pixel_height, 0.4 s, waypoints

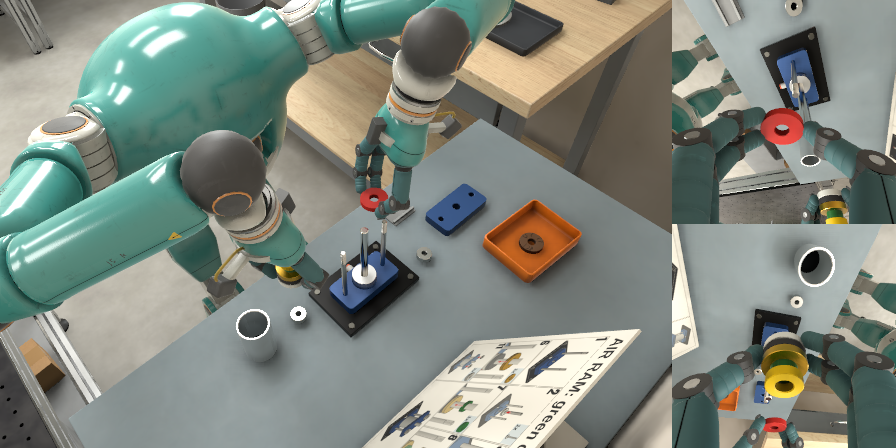R -80 562 362, 13 97 20, -83 0 55, 31, tips 0 -25 146, 12 23 147, -12 23 147. L 31 564 482, -26 96 -7, 31 1 -95, 32, tips 0 25 145, 12 -24 147, -12 -25 147. Base. Camera 749, -3 79 61, 100 4 0

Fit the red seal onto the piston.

R290270188500500500485t500507498i500495499m500495499 L365219178499503499485t500494498i500506499m500505499 B500500500
